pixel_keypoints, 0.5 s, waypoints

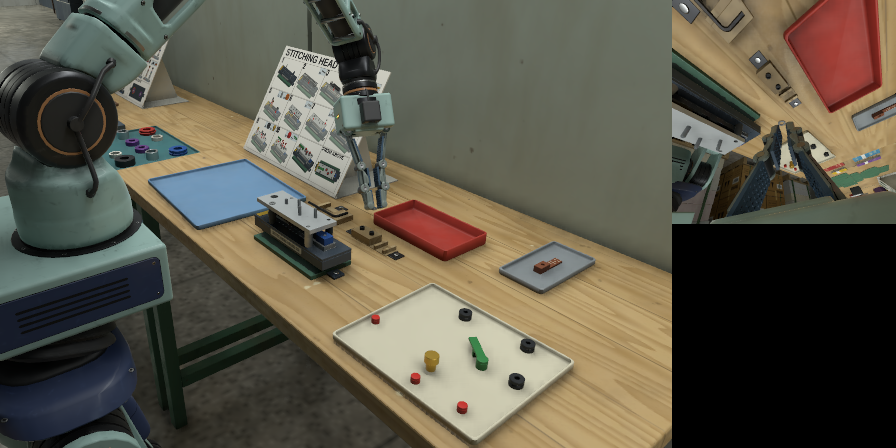R 70 -47 1026, 13 99 -4, 96 -12 25, 11. Base. Camera 522, 1 -90 -45

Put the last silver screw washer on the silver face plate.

R488359459489461459503459458 B500500500
